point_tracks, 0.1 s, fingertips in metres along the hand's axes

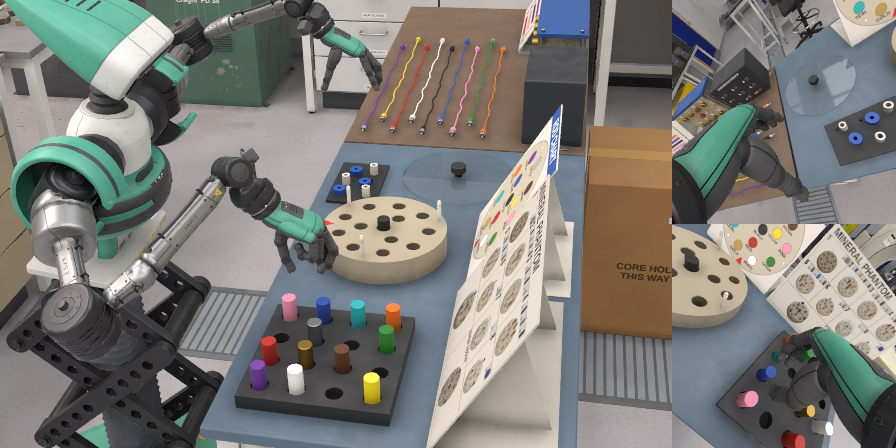R -51 69 1647, 6 85 52, 100 -5 -2, 35, tips 15 22 124, 24 72 125, 7 72 125, -10 40 66, -22 39 59. L 33 -315 2179, 5 86 51, -100 1 9, 96, tips 15 12 123, 21 -106 124, 4 -106 125, -13 -107 122, -28 -104 102. Base. Camera 1039, -5 -85 -52
0: (299.7, 203.2, 1.584)
1: (289.0, 264.3, 1.647)
2: (321.1, 262.6, 1.646)
3 thumb: (0.015, 0.022, 0.124)
4 index: (0.024, 0.072, 0.125)
5 middle: (0.007, 0.072, 0.125)
6 ring: (-0.010, 0.040, 0.066)
7 little: (-0.022, 0.039, 0.059)
10: (347.4, 33.8, 2.117)
11: (324.2, 84.8, 2.184)
12: (375.2, 83.9, 2.174)
13 thumb: (0.015, 0.012, 0.123)
14 index: (0.021, -0.106, 0.124)
15 middle: (0.004, -0.106, 0.125)
16 ring: (-0.013, -0.107, 0.122)
17 little: (-0.028, -0.104, 0.102)
base: (0.000, 0.000, 0.000)

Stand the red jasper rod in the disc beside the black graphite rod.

0: (282.3, 220.2, 1.543)
1: (271.2, 281.9, 1.607)
2: (304.5, 281.5, 1.603)
3 thumb: (0.015, 0.021, 0.124)
5 middle: (0.006, 0.072, 0.125)
7 little: (-0.021, 0.039, 0.059)
10: (347.4, 33.8, 2.117)
11: (324.3, 84.8, 2.184)
12: (375.2, 83.9, 2.174)
